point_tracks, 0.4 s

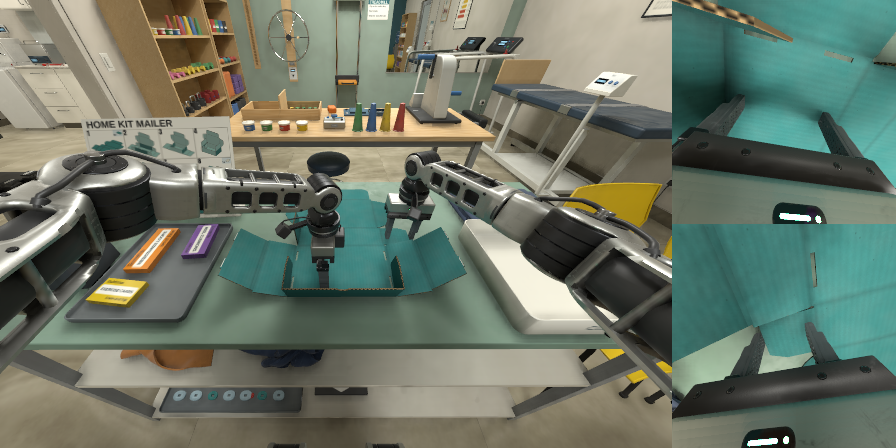R 180 30 635, -6 77 64, -100 -5 -4, 57. L -26 102 554, 0 77 64, 0 -64 77, 104. Base. Head 0 40. Camera 449, 0 -77 -64
0: (410.3, 197.9, 0.558)
1: (411.9, 234.1, 0.636)
2: (385.1, 232.8, 0.633)
10: (322.6, 227.8, 0.477)
11: (325.2, 246.3, 0.602)
12: (323.3, 285.7, 0.507)
base: (0.000, 0.000, 0.000)
head: (0.000, 0.699)

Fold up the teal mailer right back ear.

0: (409.9, 196.3, 0.556)
1: (411.0, 232.8, 0.635)
2: (384.4, 231.4, 0.631)
10: (322.6, 232.9, 0.485)
11: (325.0, 250.1, 0.610)
12: (323.3, 289.8, 0.515)
head: (-0.001, 0.699)
